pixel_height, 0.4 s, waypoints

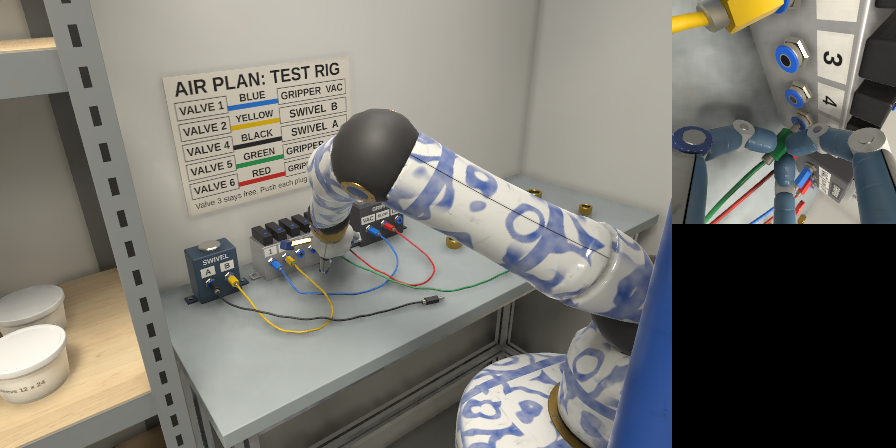R -34 485 939, -2 66 75, 31 -71 63, 11, tips 0 -15 132, 9 5 131, -12 8 133. Base. Camera 532, -2 41 91, 100 5 0

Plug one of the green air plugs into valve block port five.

R330247047503498502489t500507496i492496494m510492492 B500500500
